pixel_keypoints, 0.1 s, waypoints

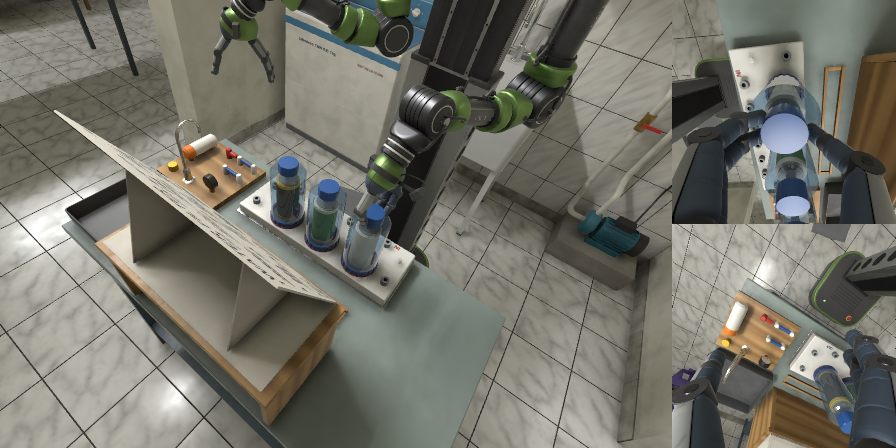R -248 -407 894, -12 64 76, 99 7 10, 126, tips 0 -75 145, 12 74 146, -12 74 146. L 82 -23 722, -12 64 76, -72 47 -51, 40, tips 0 31 145, 12 -27 146, -12 -26 146. Base. Camera 750, 12 -64 -76

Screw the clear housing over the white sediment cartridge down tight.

R403200500t500500500i500499500m500499500 L550420499525494496545473501t500504500i500496500m500496500 B500500500
